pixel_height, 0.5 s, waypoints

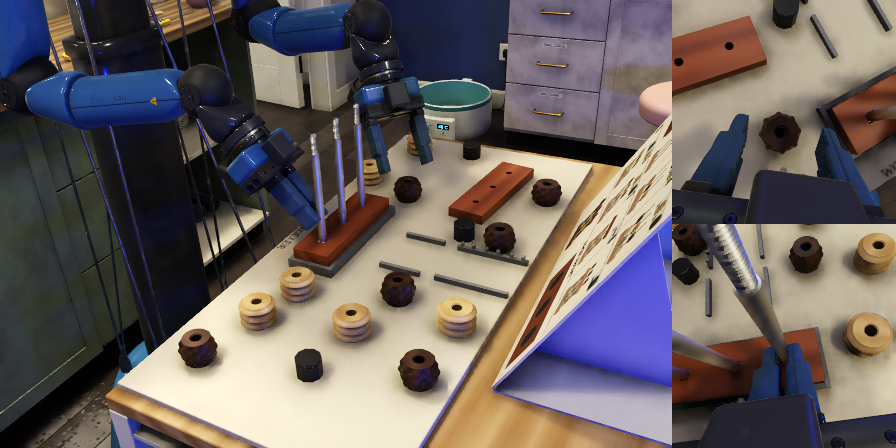R -67 484 862, 61 71 -36, -51 -1 -86, 9. L 73 487 1022, 20 84 -51, -93 0 -37, 62. Base. Camera 559, -4 50 86, 100 7 0

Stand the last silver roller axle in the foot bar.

R311214075500500500515 L404176043
